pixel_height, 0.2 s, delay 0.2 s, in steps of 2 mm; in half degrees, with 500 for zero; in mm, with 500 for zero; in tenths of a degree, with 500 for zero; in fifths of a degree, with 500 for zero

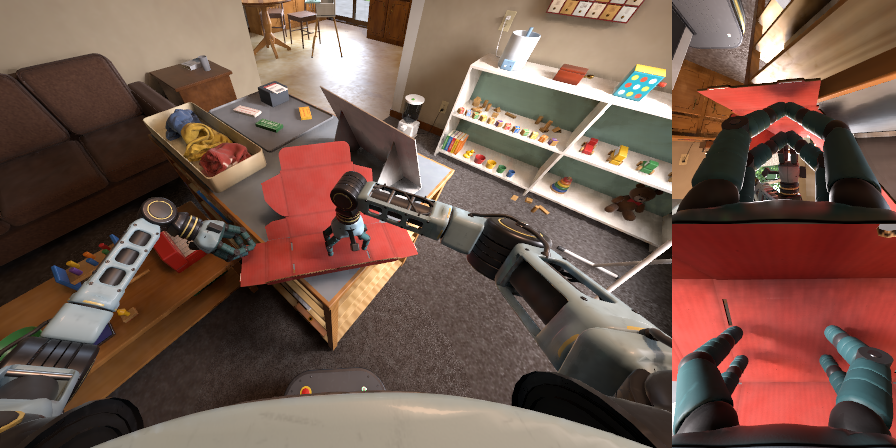R 31 570 356, 0 100 0, -98 0 -20, 85, tips 19 -51 131, 19 50 131, -19 50 131, -19 -51 131. L -253 553 329, 70 71 2, -3 0 100, 0, tips 19 6 129, 19 -3 130, -19 -1 128, -19 8 131. Base. Head -3 53. Camera 1415, 0 80 60, 100 0 0

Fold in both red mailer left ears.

R345243423500500500499t500500500i500500500m500500500r500500500 L246248431500500500506t500524504i500482502m500478504r500516502 B500500500
